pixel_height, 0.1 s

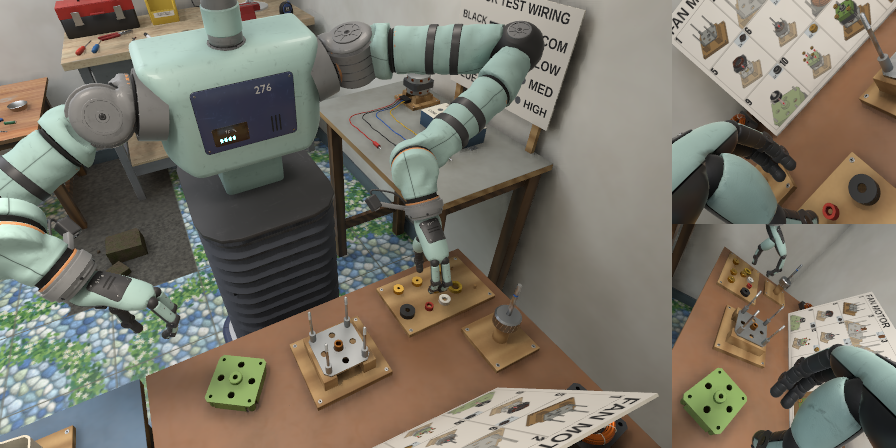R -274 462 326, 0 100 0, 100 0 -7, 30, tips 13 18 104, 20 61 105, 5 61 105. L 137 565 489, 0 100 0, -38 0 92, 37, tips 13 -15 105, 20 -64 105, 5 -64 105. Base. Camera 664, -3 66 75, 100 5 0

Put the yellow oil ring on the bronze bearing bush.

R151326202500500500501t500500500i499500499m500501500 L445273077501497500501t500499500i500501500m500500500
